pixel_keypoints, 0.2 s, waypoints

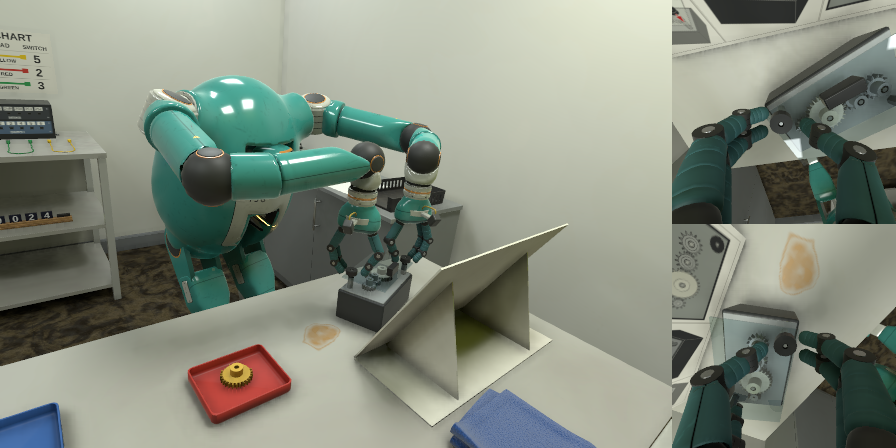R 37 93 880, -10 93 34, -95 -19 26, 33, tips 0 -26 145, 12 24 146, -12 24 146. L 163 74 961, -11 93 36, -90 6 -43, 34, tips 0 26 146, 12 -25 146, -12 -25 147. Base. Camera 519, 9 -93 -35

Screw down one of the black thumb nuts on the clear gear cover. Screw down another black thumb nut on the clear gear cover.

R523485502529563516502563486t500500500i500500500m500500500 L576474499562551486573540511t500500500i500500500m500500500 B500500500
